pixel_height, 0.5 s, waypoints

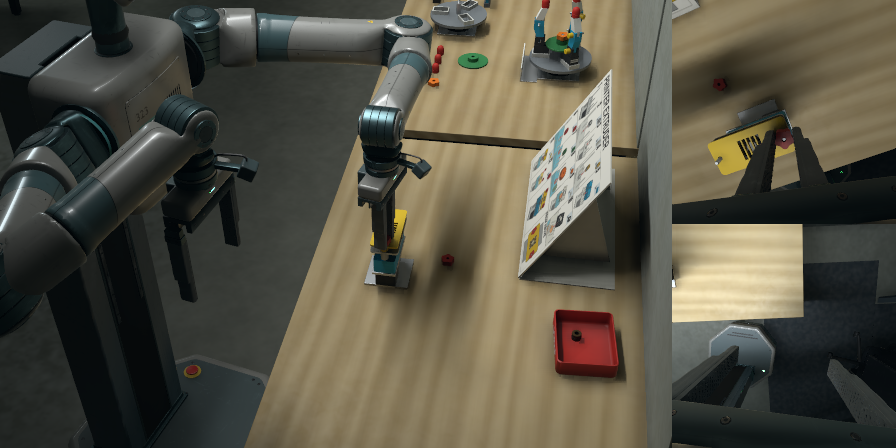R -240 970 1113, 0 100 0, -40 0 -92, 128. L 38 1194 1433, 0 100 0, -42 0 -91, 25. Base. Camera 1333, -3 63 78, 100 5 0

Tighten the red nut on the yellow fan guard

R210264363 L383237138500641500489
